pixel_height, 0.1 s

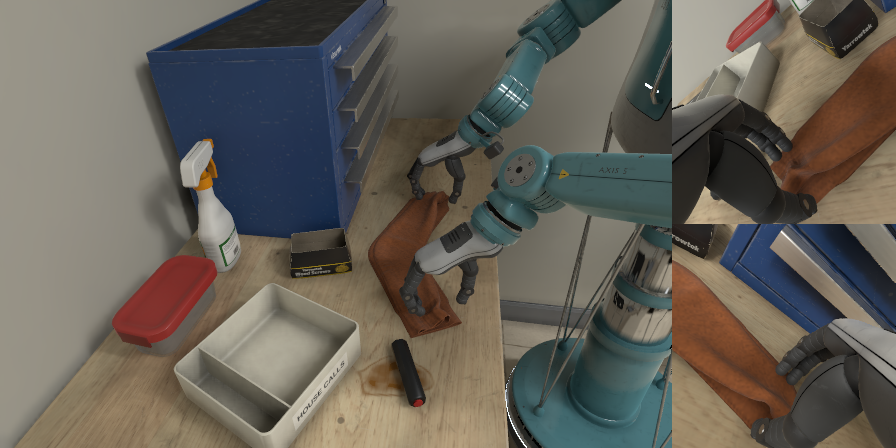R 158 477 756, -1 100 0, -91 -1 42, 51, tips 15 14 124, 21 79 125, 4 79 125. L 110 476 465, -1 100 0, 99 1 11, 50, tips 15 -14 124, 21 -79 126, 4 -79 125. Base. Camera 512, -5 57 82, 100 9 0

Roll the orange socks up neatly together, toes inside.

R436187050500500500500t500499500i500500501m500500500 L440292051500500500499t500500500i500500500m500500500 B500500500
